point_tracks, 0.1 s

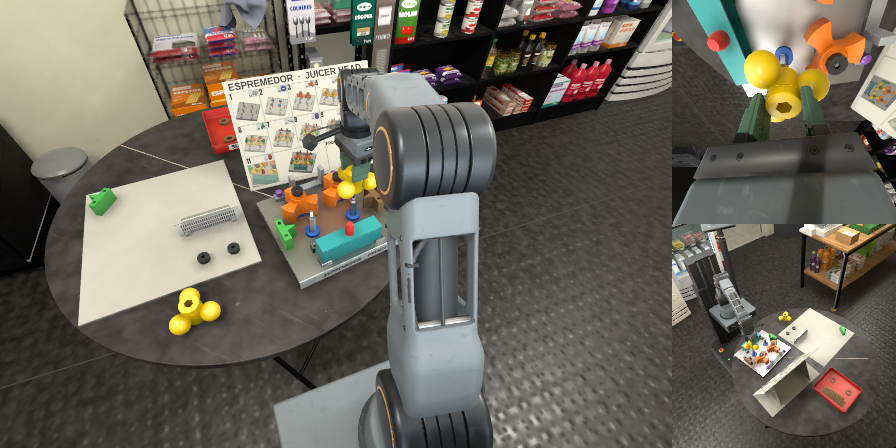R 42 -125 742, 0 66 75, -48 -66 58, 40. Base. Head -20 49. Camera 665, 0 -66 -75
0: (355.9, 121.1, 0.652)
1: (360.3, 175.7, 0.724)
2: (346.9, 161.1, 0.759)
base: (0.000, 0.000, 0.000)
head: (-0.350, 0.850)

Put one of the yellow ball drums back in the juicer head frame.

0: (356.2, 124.0, 0.658)
1: (355.9, 172.9, 0.742)
2: (351.5, 168.0, 0.754)
